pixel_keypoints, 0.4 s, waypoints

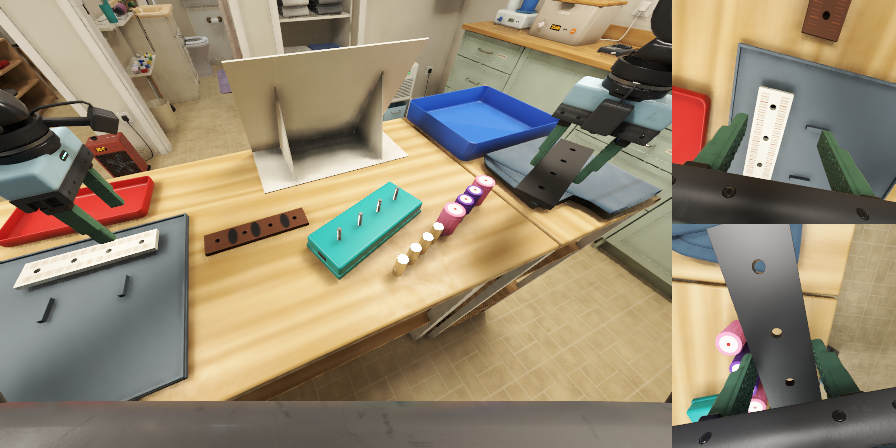R 388 -100 389, -1 63 77, 66 58 -47, 55. L -366 -12 360, 1 63 77, 39 71 -58, 72. Base. Head 0 51. Camera 383, 0 -63 -77

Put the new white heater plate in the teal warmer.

R792299498700399493743425505 L121407448198540458219475464
